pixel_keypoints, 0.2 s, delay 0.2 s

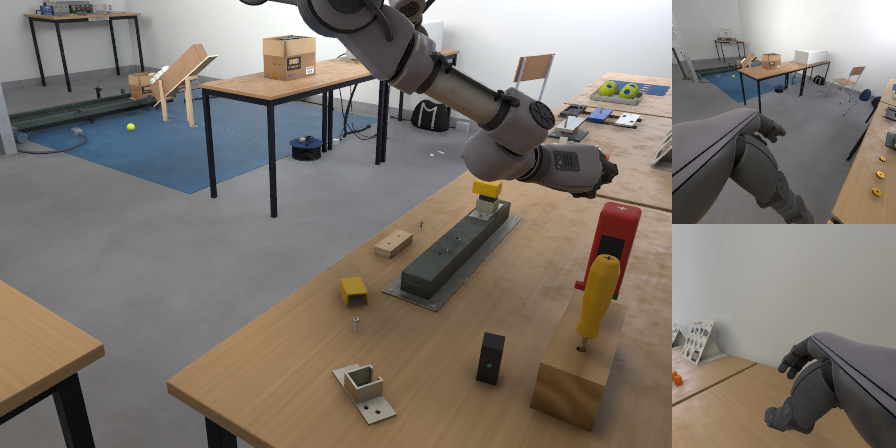R 413 -76 909, 44 33 84, 90 -18 -40, 50, tips 15 14 124, 23 79 126, 5 79 125, -11 41 66, -27 37 60. L 221 -403 1304, 55 62 55, 42 36 -83, 96, tips 15 12 123, 26 -105 124, 5 -106 125, -16 -106 122, -40 -102 103. Base. Camera 475, 2 -90 -43

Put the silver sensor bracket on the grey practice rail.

R708385425683455430723418454t500500500i500500500m500500500r500500500l500500500 L564195500601259500575252500 B500500500
